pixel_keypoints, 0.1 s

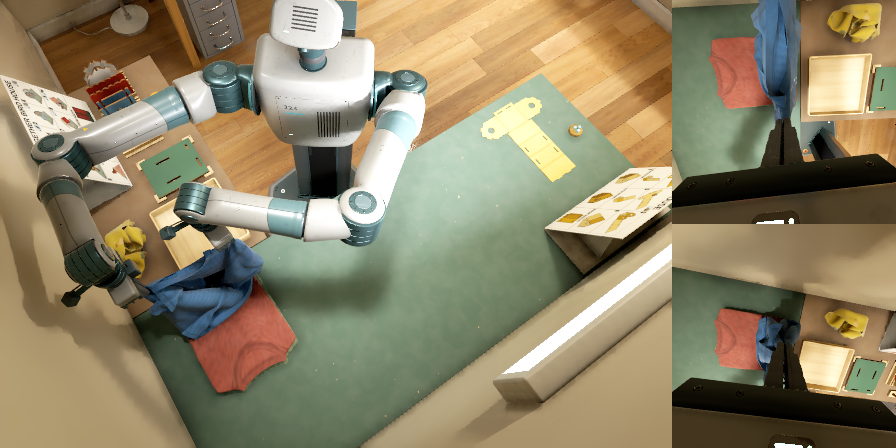R -480 165 1118, -2 34 94, -58 -77 27, 3. L -289 48 1163, -1 35 94, -64 -72 27, 3. Base. Camera 1452, 1 -35 -94

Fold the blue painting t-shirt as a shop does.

R281576475303599478300590477 L373496477384519478387524480 B500500500
